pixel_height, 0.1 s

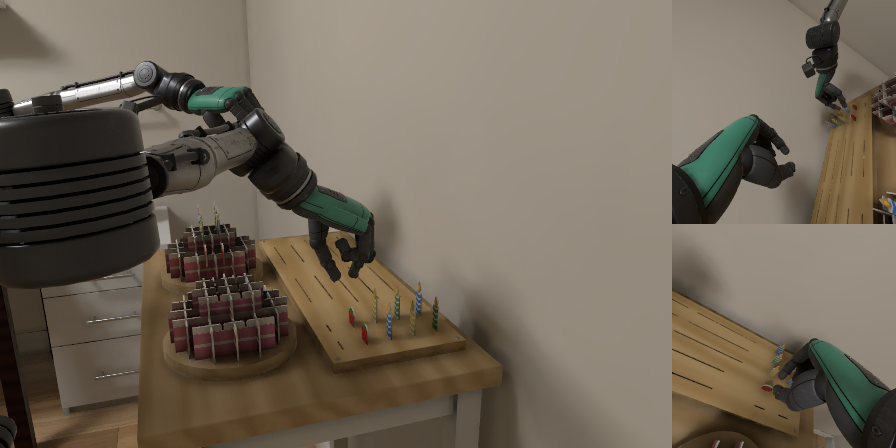R 7 272 707, 5 99 14, 97 -8 23, 2, tips 15 35 124, 16 59 126, 6 43 74, -10 40 66, -21 39 59. L -136 137 929, 60 80 -3, -65 51 57, 4, tips 15 -33 124, 16 -61 126, 6 -44 74, -10 -40 66, -21 -39 59. Base. Camera 355, 0 28 96, 100 1 0

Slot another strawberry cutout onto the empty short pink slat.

R353293048502500500500t500499500i500500500m500500500r500500500l500500500 L254146217500500500501t500500500i500500500m500500500l500500500 B500500500
